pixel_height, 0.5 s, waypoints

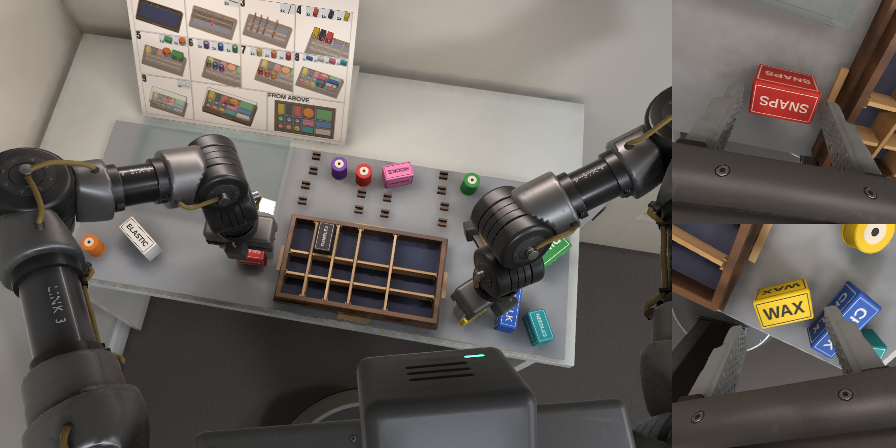R 225 1020 248, 0 100 0, 84 0 54, 66. L -167 1055 353, 0 100 0, 99 0 -14, 67. Base. Camera 1113, -1 93 36, 100 1 0

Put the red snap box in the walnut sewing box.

R477300093500500500500 L250250050500500500500 B500500500
